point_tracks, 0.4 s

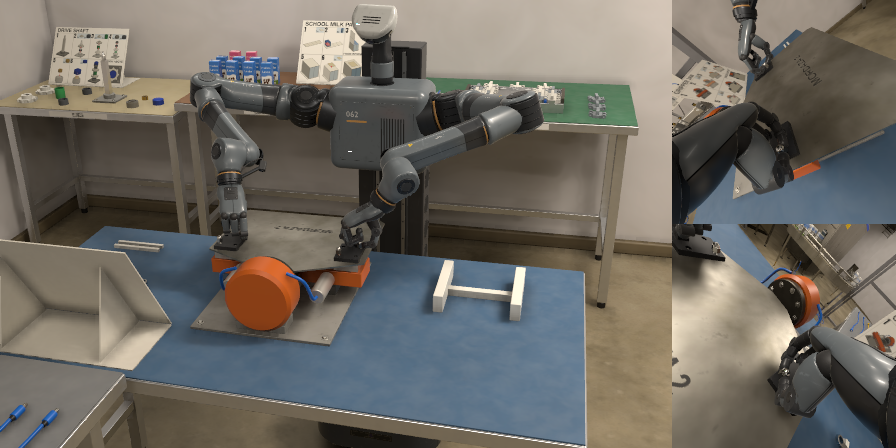R -244 35 2041, 2 90 44, 12 43 -89, 1, tips 16 33 107, 25 55 109, 6 45 64, -14 42 57. L 57 62 1965, 3 92 40, 99 2 -13, 1, tips 17 -33 107, 25 -55 108, 6 -45 63, -14 -42 57. Base. Camera 990, -3 -91 -41
0: (235.8, 193.7, 1.989)
1: (239.4, 234.9, 2.050)
2: (239.5, 238.5, 2.032)
3: (0.016, 0.033, 0.107)
4: (0.025, 0.055, 0.109)
5: (0.006, 0.045, 0.064)
6: (-0.014, 0.042, 0.057)
10: (357.1, 202.8, 1.917)
11: (362.4, 248.2, 1.963)
12: (353.8, 248.0, 1.966)
13: (0.017, -0.033, 0.107)
14: (0.025, -0.055, 0.108)
15: (0.006, -0.045, 0.063)
16: (-0.014, -0.042, 0.057)
base: (0.000, 0.000, 0.000)

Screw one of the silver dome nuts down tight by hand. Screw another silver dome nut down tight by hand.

0: (234.8, 193.3, 1.991)
1: (240.5, 234.8, 2.051)
2: (236.4, 238.0, 2.035)
3: (0.019, 0.042, 0.104)
4: (0.024, 0.046, 0.104)
6: (-0.013, 0.042, 0.057)
10: (357.2, 202.4, 1.917)
11: (360.9, 248.6, 1.960)
12: (355.3, 246.1, 1.973)
13: (0.019, -0.041, 0.104)
14: (0.024, -0.045, 0.104)
15: (0.006, -0.045, 0.064)
16: (-0.013, -0.042, 0.057)
base: (0.000, 0.000, -0.001)
